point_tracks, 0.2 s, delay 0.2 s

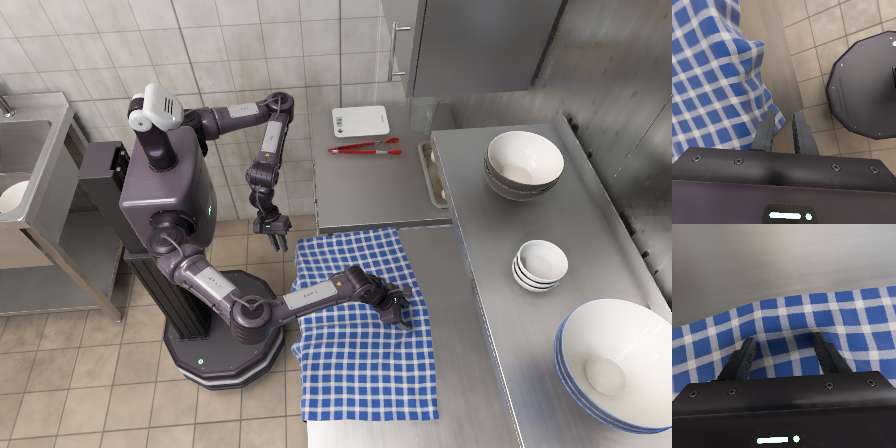R 213 276 1409, 60 47 64, -1 81 -59, 70. L -185 79 1560, 21 80 56, -92 -3 40, 21. Camera 2172, -2 -59 -81
0: (384.3, 299.7, 1.331)
1: (404.4, 300.9, 1.435)
2: (406.8, 328.3, 1.382)
10: (269.3, 217.8, 1.493)
11: (274.5, 246.4, 1.568)
12: (285.1, 247.1, 1.552)

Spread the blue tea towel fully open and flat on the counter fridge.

0: (384.5, 299.5, 1.331)
1: (404.5, 300.7, 1.434)
2: (406.9, 328.2, 1.382)
10: (269.3, 216.9, 1.490)
11: (272.6, 245.5, 1.568)
12: (286.9, 246.5, 1.546)
